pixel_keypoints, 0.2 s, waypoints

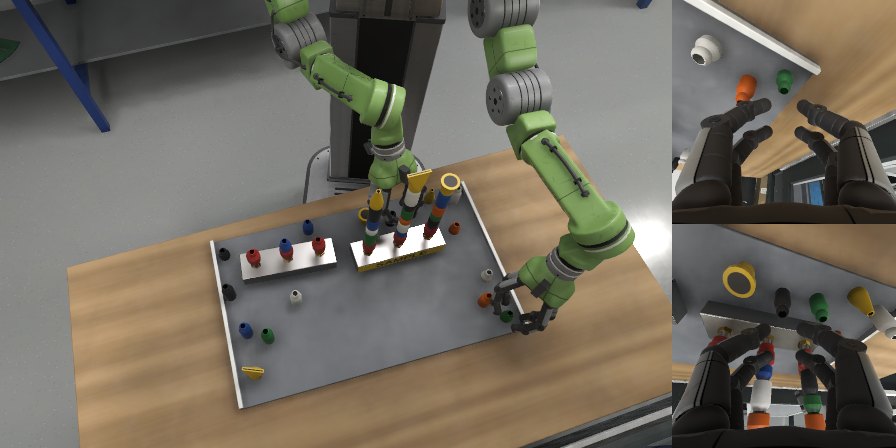R 134 -30 1024, 21 72 67, 84 -48 25, 28, tips 18 -22 147, 18 22 146, -18 22 146, -18 -22 146. L 342 173 942, -31 65 69, 68 66 -32, 28, tips 18 22 146, 18 -22 146, -18 -21 146, -18 21 147. Base. Camera 992, 1 -45 -89

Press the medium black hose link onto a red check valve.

R554410500554485501570471499t500500500i500500500m500500500r500500500 L711578500684647499663616501i500499500m500500500r500500500 B500500500
